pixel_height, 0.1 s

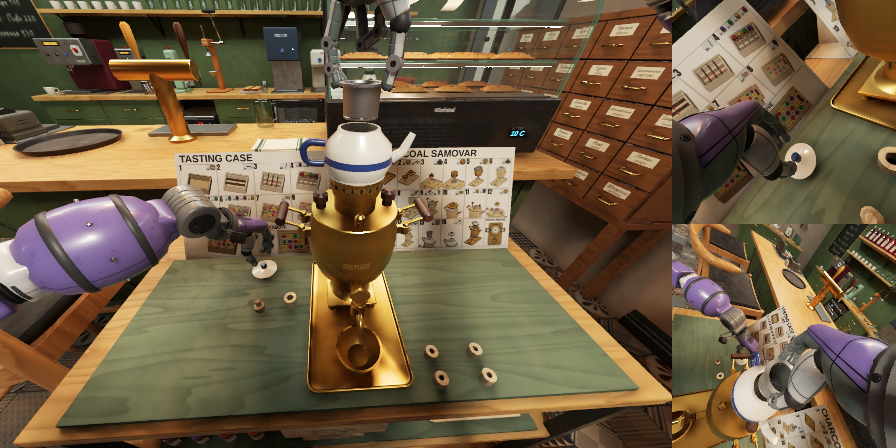R 34 23 344, 0 100 0, -82 0 57, 56, tips 15 12 124, 24 82 125, 6 83 125, -10 42 56. L -191 403 403, 0 100 0, -34 0 -94, 31, tips 15 -24 124, 23 -70 125, 6 -69 125, -10 -40 66. Base. Head -8 37. Camera 479, 0 60 80, 100 0 0

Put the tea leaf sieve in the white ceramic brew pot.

R361079453500500500486t501512499i500493499m500494499r500500501 L259254076500500500499t500500500m500500500r500500500
